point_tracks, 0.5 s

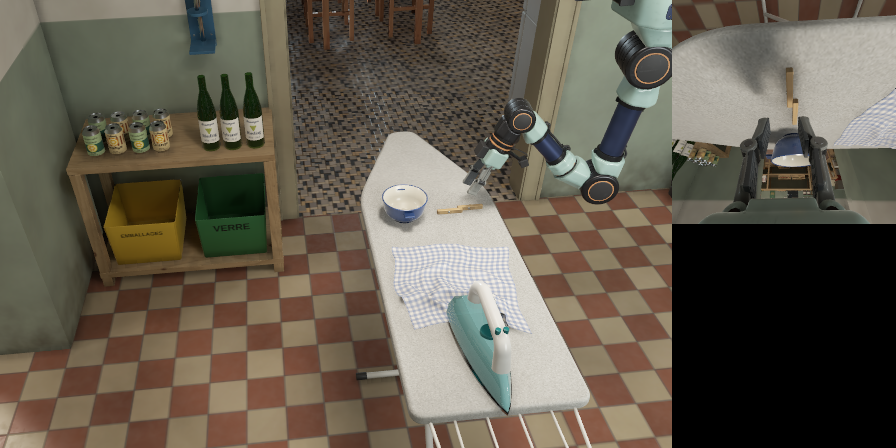R 372 -108 1798, -42 73 54, 10 63 -77, 36. Base. Camera 1985, -2 -79 -62
0: (494.4, 149.3, 1.733)
1: (467.7, 177.9, 1.819)
2: (473.0, 189.8, 1.776)
base: (0.000, 0.000, 0.000)

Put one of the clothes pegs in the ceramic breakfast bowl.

0: (499.6, 149.7, 1.729)
1: (472.6, 178.8, 1.814)
2: (478.1, 190.6, 1.770)
